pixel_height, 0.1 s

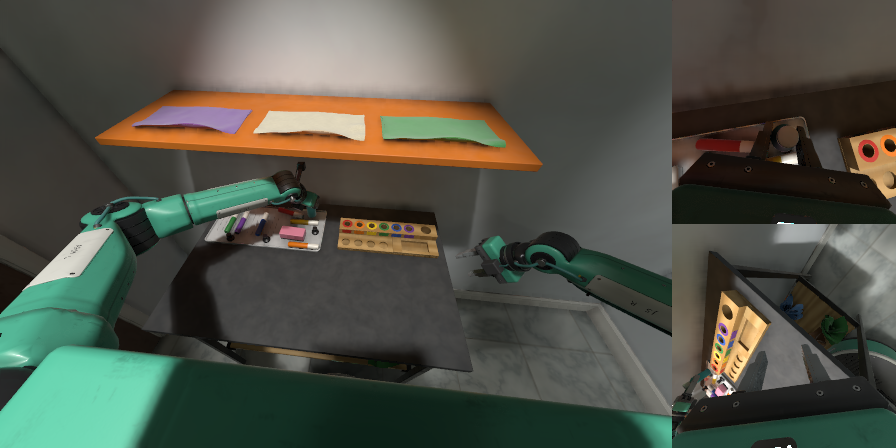R 385 573 344, -31 87 38, 54 50 -68, 50. L -95 592 621, 25 82 51, 90 0 -44, 33. Base. Head 6 49. Camera 668, 0 75 66, 100 0 0

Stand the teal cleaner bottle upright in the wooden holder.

R466263095 L311198103500501500495 B500500500
